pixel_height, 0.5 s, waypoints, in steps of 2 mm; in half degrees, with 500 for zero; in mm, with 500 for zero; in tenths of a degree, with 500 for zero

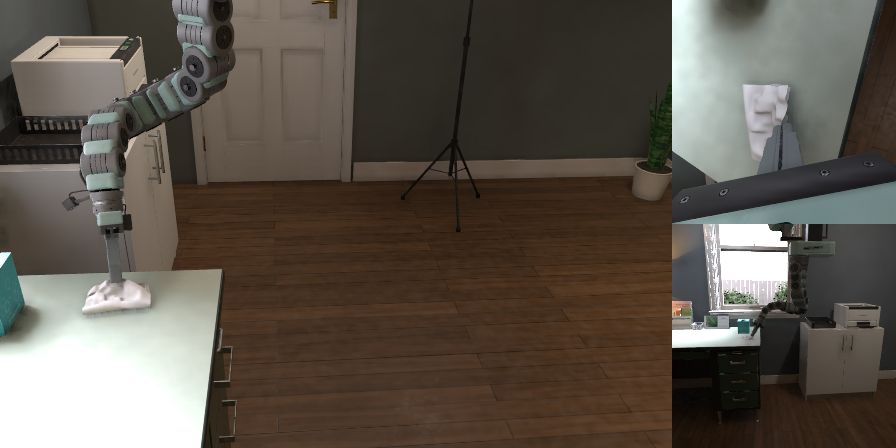R -470 782 1139, 12 88 -47, -38 47 79, 1. Base. Camera 1565, 1 49 87, 100 -2 0

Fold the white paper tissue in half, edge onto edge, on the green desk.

R114265399500501500534 B500500500
